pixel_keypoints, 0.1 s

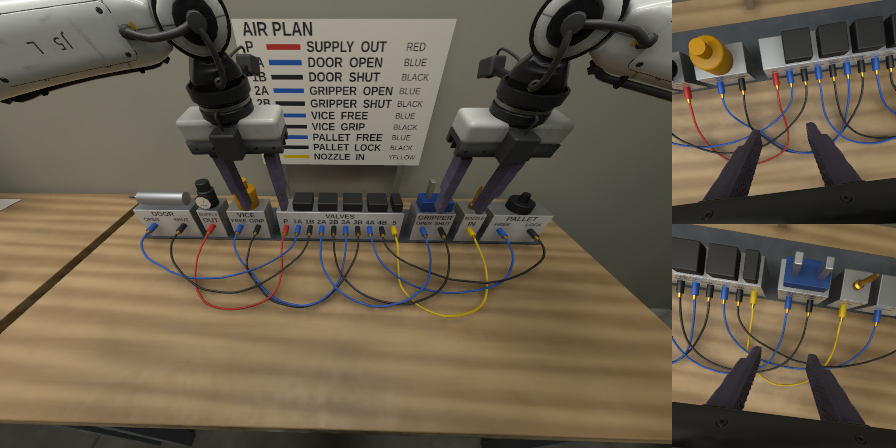R 229 -34 413, 0 63 78, 100 2 -2, 60. L -133 -40 418, 3 63 78, 100 0 -4, 60. Base. Head 0 41. Camera 455, 0 -75 -66

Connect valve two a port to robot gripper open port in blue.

done
